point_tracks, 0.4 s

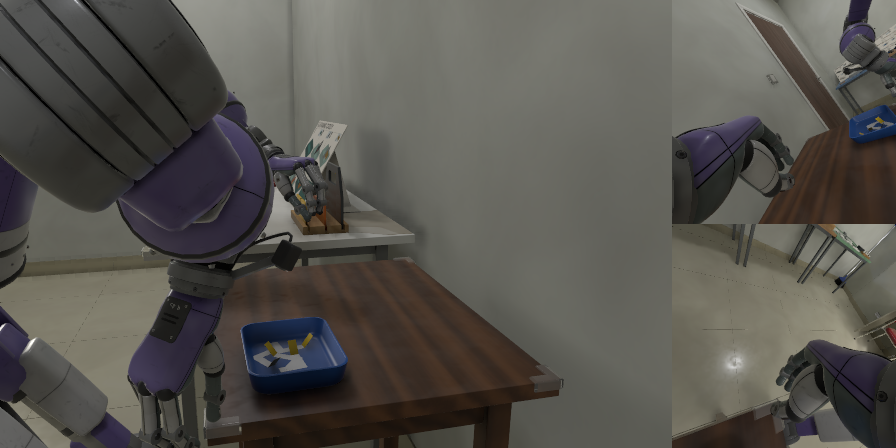R -140 204 528, 9 88 47, -51 45 -74, 23, tips 15 28 125, 24 66 125, 6 66 126, -10 41 65. L -47 -23 941, 41 89 -18, -60 41 69, 11, tips 14 -34 124, 24 -60 125, 6 -60 125, -10 -40 66. Base. Camera 331, 0 -97 -23
0: (169.1, 330.6, 0.472)
1: (212.3, 407.7, 0.544)
2: (182.4, 438.5, 0.512)
3: (0.015, 0.028, 0.125)
4: (0.024, 0.066, 0.125)
5: (0.006, 0.066, 0.126)
6: (-0.010, 0.041, 0.065)
10: (283.7, 152.7, 0.963)
11: (304.6, 213.8, 0.951)
12: (314.1, 206.5, 0.930)
13: (0.014, -0.034, 0.124)
14: (0.024, -0.060, 0.125)
15: (0.006, -0.060, 0.125)
16: (-0.010, -0.040, 0.066)
base: (0.000, 0.000, 0.000)

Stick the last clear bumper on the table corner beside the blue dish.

0: (168.2, 289.8, 0.465)
1: (210.3, 375.0, 0.536)
2: (179.8, 403.5, 0.504)
3: (0.015, 0.028, 0.124)
5: (0.006, 0.067, 0.125)
6: (-0.010, 0.040, 0.066)
10: (283.7, 152.7, 0.963)
11: (304.7, 213.7, 0.951)
12: (314.1, 206.5, 0.930)
13: (0.014, -0.035, 0.124)
15: (0.006, -0.060, 0.124)
16: (-0.010, -0.041, 0.065)
